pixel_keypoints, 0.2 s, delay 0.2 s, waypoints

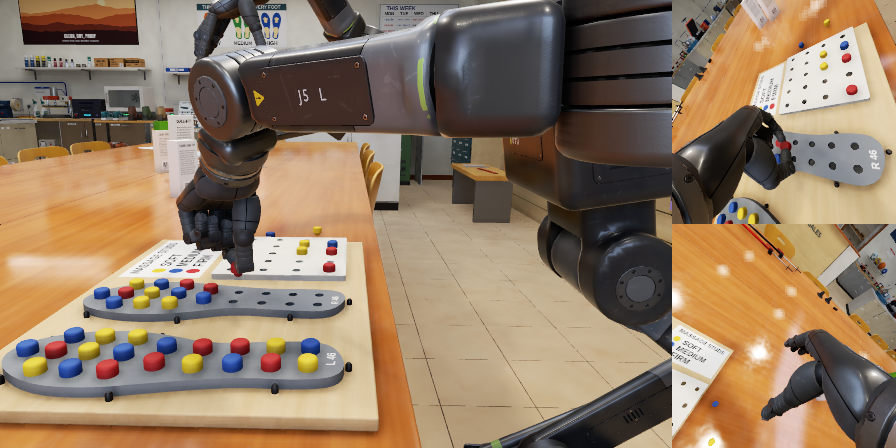R -180 -292 857, 0 97 22, -100 -2 6, 96, tips 15 -12 123, 21 106 124, 4 106 125, -13 107 122, -28 104 102. L -115 55 557, 0 97 23, 47 20 -86, 4, tips 18 -33 106, 18 -59 109, 7 -45 63, -10 -43 56, -22 -42 51. Camera 230, 1 -97 -22

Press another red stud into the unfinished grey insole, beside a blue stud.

R394145501430251501365252501 L388431480394594482392586478t500493497i501508495m500500500r500500500l501501501
